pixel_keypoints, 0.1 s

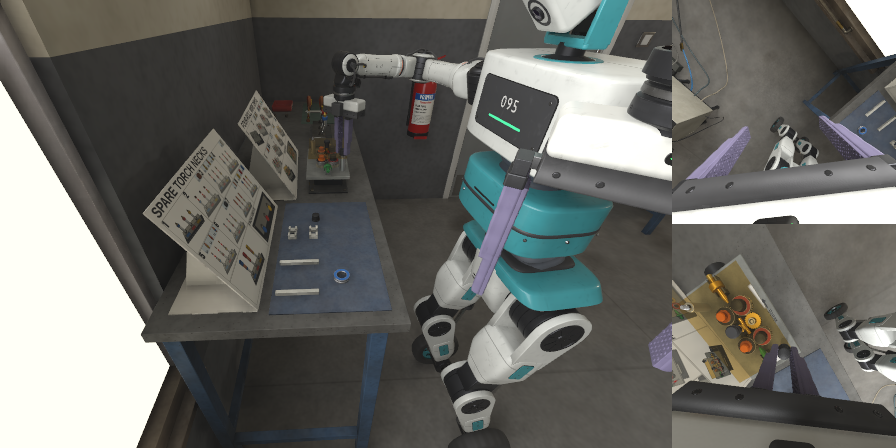R 24 -249 1016, -1 81 59, 80 36 -49, 22. L 204 77 269, -1 81 59, -84 -33 44, 128. Base. Camera 542, 1 -81 -59

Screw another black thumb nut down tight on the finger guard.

R507333499499384502513390495 L807453501640577501835690500 B500500500
